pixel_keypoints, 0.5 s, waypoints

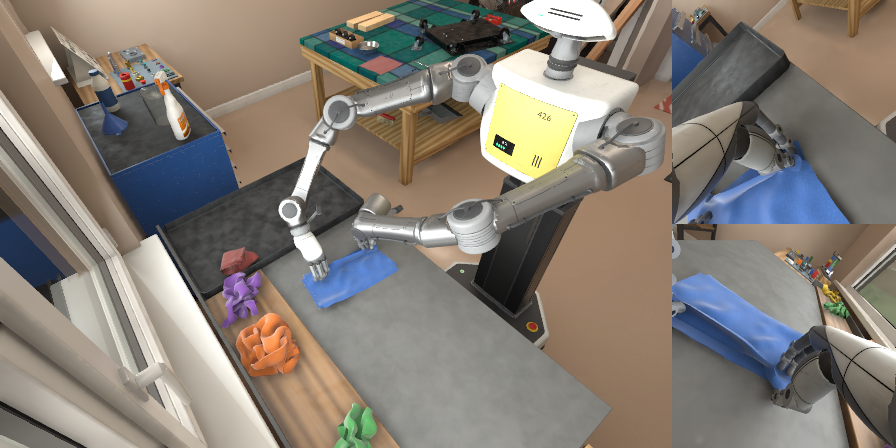R -56 156 1313, 9 72 69, 47 58 -67, 30, tips 15 28 134, 25 73 135, 6 74 135, -11 74 131. L 120 74 1366, 20 82 53, 49 39 -78, 0, tips 17 -43 135, 27 -56 136, 6 -55 136, -12 -51 131. Base. Camera 1061, -7 -69 -72

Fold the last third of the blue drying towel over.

R479532500480563496486573504t501506500i500492500m501492500r500491500 L528487501t503474490i494516493m500507496r500500500 B500500500
